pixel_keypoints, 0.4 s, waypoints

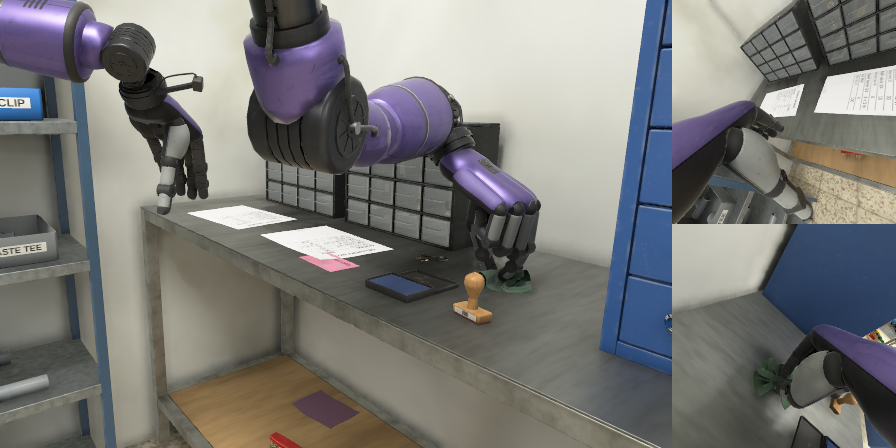R 315 90 1008, -1 97 23, 75 16 -65, 0, tips 27 72 215, 29 98 216, 11 79 110, -18 76 98, -39 73 89. L -350 -62 1175, -1 98 22, -11 21 -97, 168, tips 26 19 216, 37 -182 218, 7 -183 219, -22 -184 213, -49 -181 180. Camera 1207, 1 -98 -22

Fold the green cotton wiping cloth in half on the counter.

R663478498653565499663569499t501512496i502488496m500500500r500499500l501500500 L345379500330469500362449500
